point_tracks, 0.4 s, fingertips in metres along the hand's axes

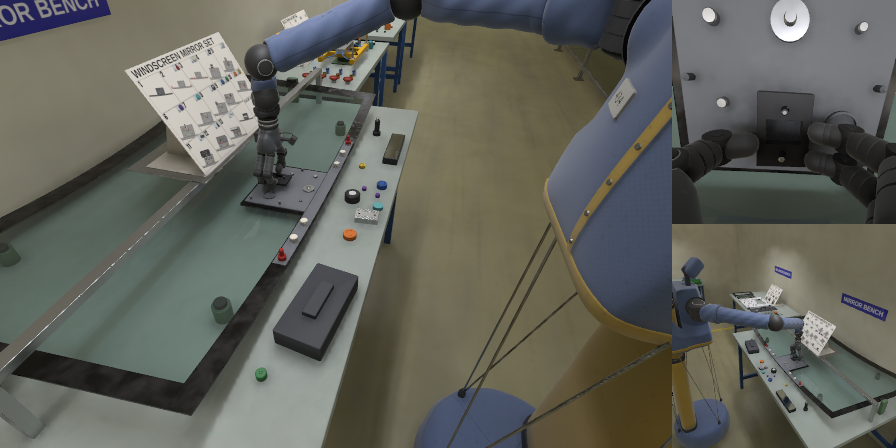R -201 -152 1196, -1 78 63, -28 60 -75, 45, tips 0 -36 159, 15 32 161, -15 32 160. Base. Camera 701, 0 -78 -63
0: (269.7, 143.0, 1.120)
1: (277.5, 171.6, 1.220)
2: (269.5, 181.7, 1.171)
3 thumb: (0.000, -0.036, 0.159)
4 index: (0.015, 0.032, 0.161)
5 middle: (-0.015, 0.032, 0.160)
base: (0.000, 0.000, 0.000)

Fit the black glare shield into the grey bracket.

0: (270.1, 146.2, 1.127)
1: (276.9, 175.6, 1.221)
2: (270.7, 183.4, 1.184)
3 thumb: (0.000, -0.030, 0.156)
4 index: (0.015, 0.028, 0.159)
5 middle: (-0.015, 0.028, 0.159)
